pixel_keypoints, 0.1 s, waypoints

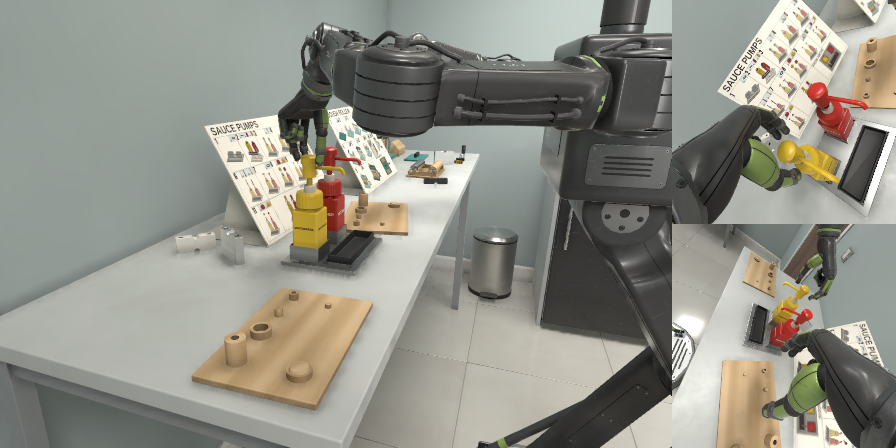R 143 -229 1139, 0 95 30, -63 23 -74, 83, tips 14 -2 124, 23 96 126, 6 95 126, -10 40 66, -22 39 59. L -51 -134 905, 0 95 32, 56 26 -78, 53, tips 14 -13 125, 24 -81 125, 6 -82 126, -10 -39 63, -22 -40 58. Base. Camera 372, 0 -95 -31

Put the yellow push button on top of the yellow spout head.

R558285500568358503544364498t500500500i500500500m501499500r500499500l500500500 L472303500484401497464393502t500500500i500500500m500500500r500499502l500501502 B500501500
